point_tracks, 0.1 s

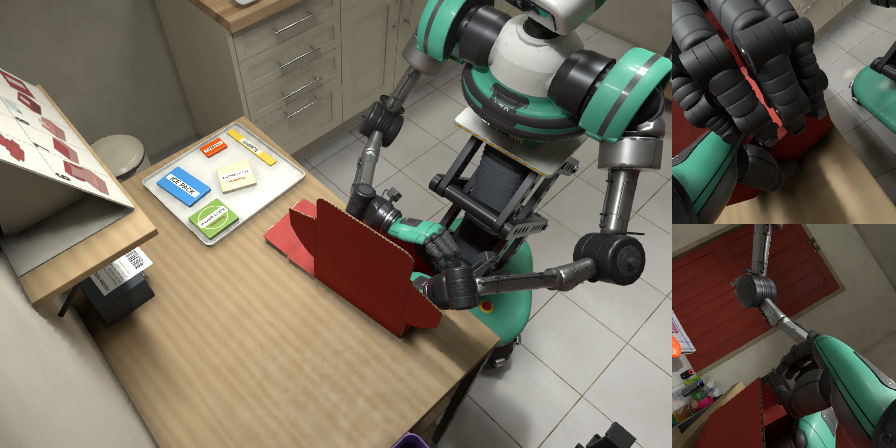R 222 92 1006, 45 88 12, 71 -28 -65, 15, tips 11 37 122, 21 67 126, 4 67 126, -13 68 122, -28 70 110. L 179 178 1050, 11 67 74, 65 51 -56, 3, tips 19 -36 124, 22 -54 121, 4 -52 120, -11 -48 113, -23 -43 101. Base. Camera 1785, -3 -60 -80
0: (418.3, 215.9, 0.991)
1: (436.5, 269.7, 1.017)
2: (451.3, 265.9, 0.994)
3: (0.011, 0.037, 0.122)
4: (0.021, 0.067, 0.126)
5: (0.004, 0.067, 0.126)
6: (-0.013, 0.068, 0.122)
7: (-0.028, 0.070, 0.110)
10: (419.8, 273.2, 0.961)
11: (422.8, 309.7, 1.043)
12: (414.9, 303.3, 1.056)
13: (0.019, -0.036, 0.124)
14: (0.022, -0.054, 0.121)
15: (0.004, -0.052, 0.120)
16: (-0.011, -0.048, 0.113)
17: (-0.023, -0.043, 0.101)
base: (0.000, 0.000, 0.000)

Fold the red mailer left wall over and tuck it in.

0: (418.4, 220.6, 0.998)
1: (430.1, 275.1, 1.037)
2: (458.0, 268.4, 0.993)
3: (0.025, 0.004, 0.125)
10: (419.3, 274.8, 0.965)
11: (422.2, 310.7, 1.048)
12: (415.2, 305.0, 1.059)
13: (0.019, -0.067, 0.109)
14: (0.021, -0.047, 0.118)
15: (0.005, -0.047, 0.117)
16: (-0.010, -0.044, 0.110)
17: (-0.020, -0.040, 0.098)
